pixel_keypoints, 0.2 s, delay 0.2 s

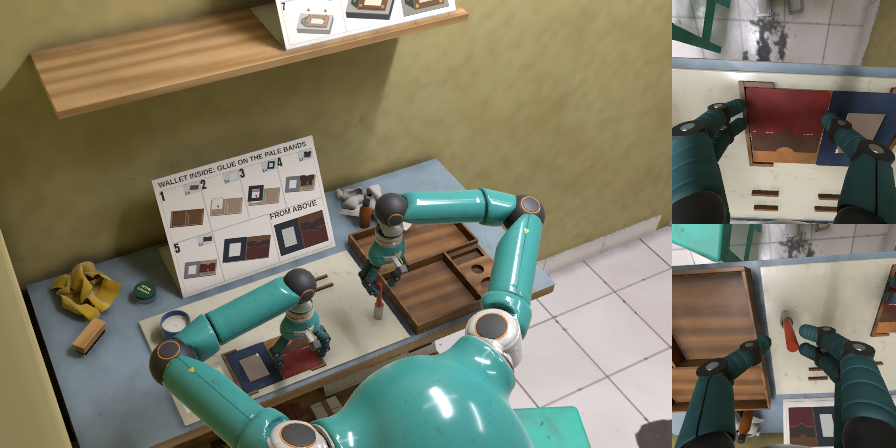R 109 140 1909, -4 73 68, -89 29 -36, 30, tips 0 -23 145, 12 24 146, -12 24 146. L -82 299 1863, -2 73 68, -89 29 -35, 84, tips 0 51 146, 12 -50 147, -12 -50 147. Base. Camera 1524, 4 -73 -68

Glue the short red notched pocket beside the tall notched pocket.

R550533499554583499537592500t500500500i500498500m500498500 L463639496441704496485678497t500500500i500500500m500500500 B500500500
